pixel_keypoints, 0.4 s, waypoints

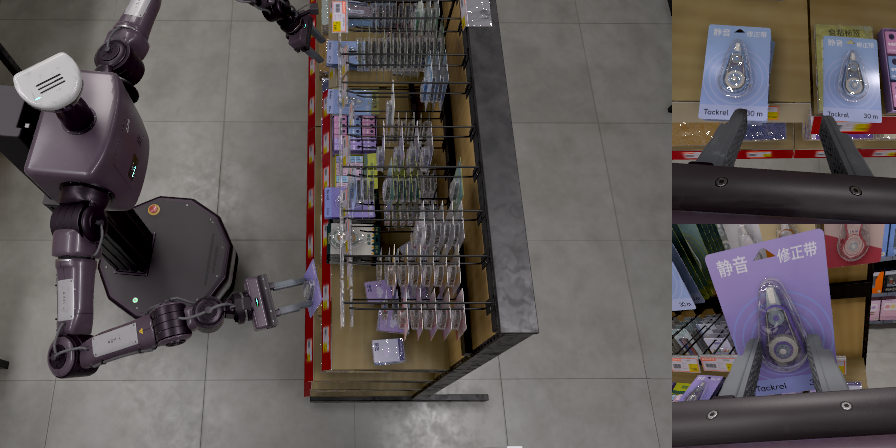R -71 151 1308, 94 -19 28, 26 94 -24, 40. L -49 -538 1843, 58 35 74, -7 92 -38, 64. Base. Camera 2490, 2 -37 -93

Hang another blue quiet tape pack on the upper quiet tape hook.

R414620500465584500470618501 L474187526494238527495206526 B500500500
